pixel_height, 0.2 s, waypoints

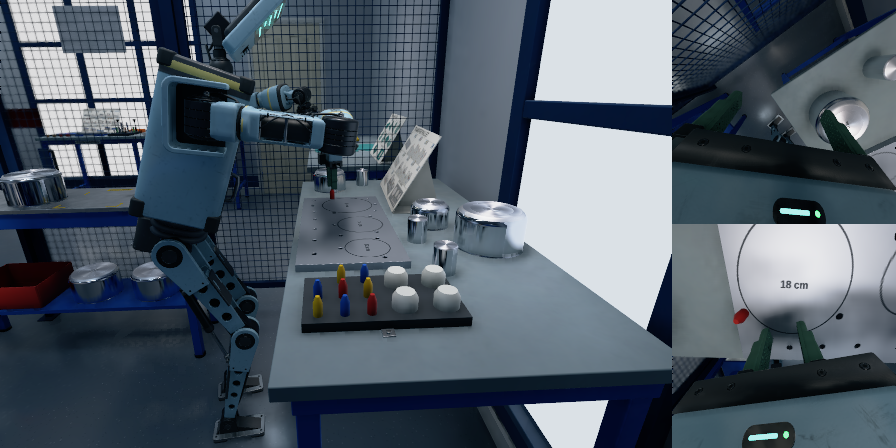R -18 312 1270, 2 100 1, 31 0 -95, 35. L -127 218 1718, 11 99 13, 73 0 -68, 110. Base. Camera 406, 0 34 94, 100 1 0

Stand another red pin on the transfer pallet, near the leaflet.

R331188094499500501500 L308141188500501500500 B500500500
